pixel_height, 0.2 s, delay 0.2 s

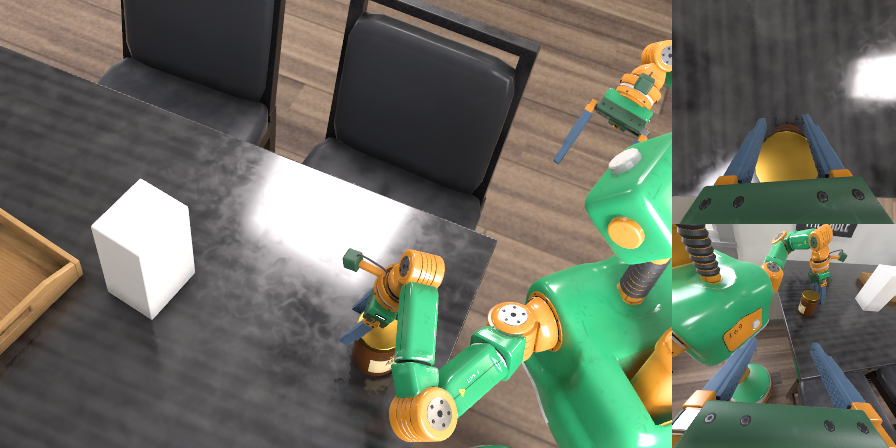R 493 1106 917, -53 53 -66, -80 -4 60, 80. L 122 1266 705, -34 93 13, 33 -1 94, 52. Camera 1349, 6 81 58, 100 -7 0

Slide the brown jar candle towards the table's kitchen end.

R583170242500500500500 L344318090504497500499
